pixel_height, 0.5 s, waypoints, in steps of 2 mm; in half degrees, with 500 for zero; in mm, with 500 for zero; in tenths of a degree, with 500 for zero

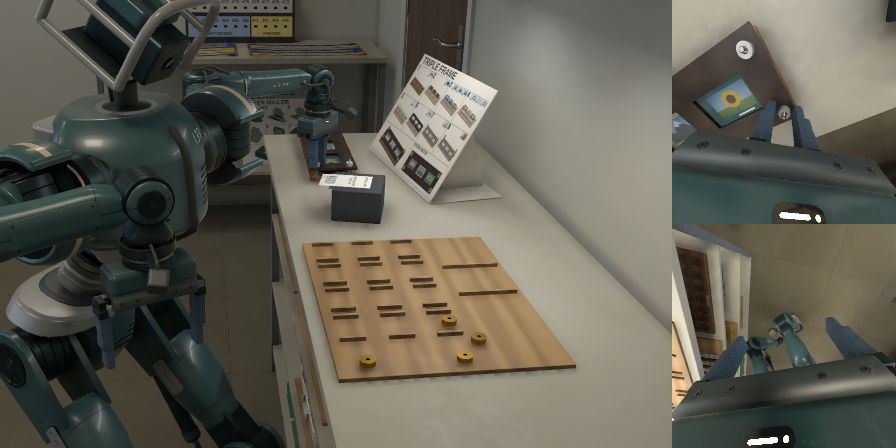R -222 573 933, 0 100 0, -84 0 -55, 110. L -29 664 1959, 0 100 0, -55 0 -84, 24. Base. Camera 1513, 1 39 92, 100 -3 0

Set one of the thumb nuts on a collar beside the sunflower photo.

R153344470501499500500 L317146444500500500500 B500500500
